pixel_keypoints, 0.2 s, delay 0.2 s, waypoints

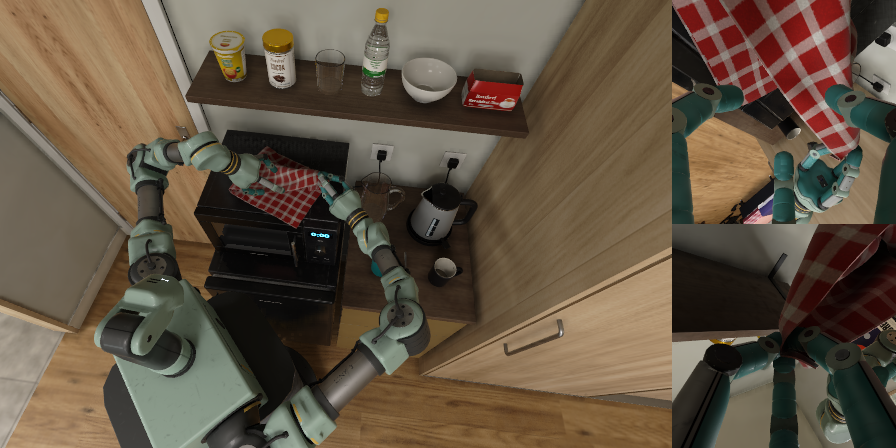R -37 -138 980, -59 -75 31, -81 54 -24, 0, tips 0 -4 146, 8 3 149, -6 3 148. L -189 -119 983, 49 22 84, 9 -98 20, 70, tips 0 43 147, 37 -21 146, -37 -21 146. Camera 1173, 3 -51 -86

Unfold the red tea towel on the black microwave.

R515466500502419528483424486t500531474i458477456m540476457 L416439522443432521434469541t500500500i500500500m500500500
